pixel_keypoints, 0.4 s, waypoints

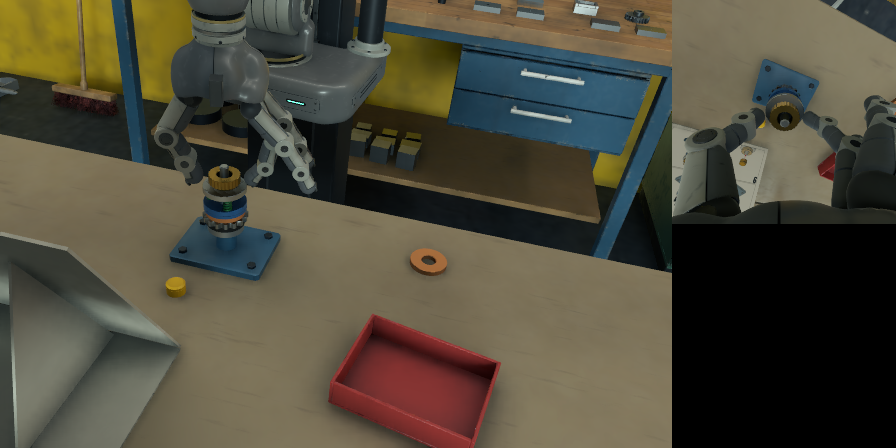R -146 -70 810, -8 80 59, 99 2 10, 52, tips 0 -39 175, 30 109 169, 0 37 178, -30 109 169. Camera 565, 8 -80 -59

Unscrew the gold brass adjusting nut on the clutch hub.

R385289500369401529406436471t500498500i500515489m500501500r500514489
